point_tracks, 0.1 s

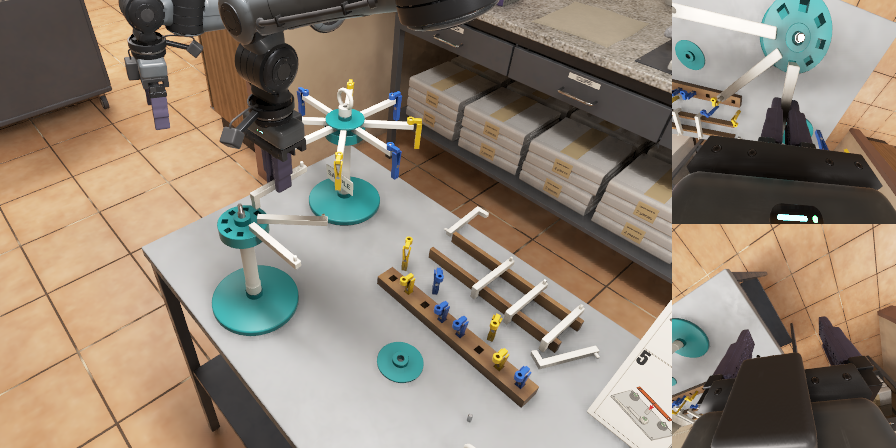R -369 -235 1094, -8 75 65, -39 -63 67, 94. L -95 -73 881, 1 73 68, -70 -48 53, 11. Base. Camera 1594, 0 -73 -68
0: (148.2, 53.9, 1.016)
1: (161.5, 123.4, 1.056)
2: (152.4, 96.8, 1.132)
10: (271.6, 116.6, 0.800)
11: (272.3, 175.1, 0.890)
12: (284.1, 183.3, 0.873)
base: (0.000, 0.000, 0.000)

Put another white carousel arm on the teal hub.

0: (148.3, 53.8, 1.016)
1: (161.6, 123.3, 1.056)
2: (152.4, 96.7, 1.132)
10: (271.8, 119.1, 0.803)
11: (274.4, 178.6, 0.889)
12: (282.0, 183.9, 0.879)
